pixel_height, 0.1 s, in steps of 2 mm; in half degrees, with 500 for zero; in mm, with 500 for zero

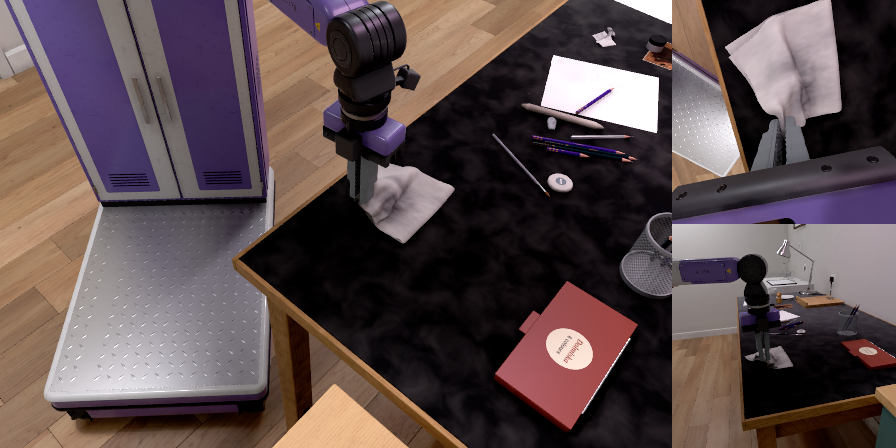R 47 634 598, 3 100 -2, 78 -3 -62, 8. Camera 1436, 1 77 64, 100 -1 0

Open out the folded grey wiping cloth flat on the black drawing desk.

R363184408500500500499
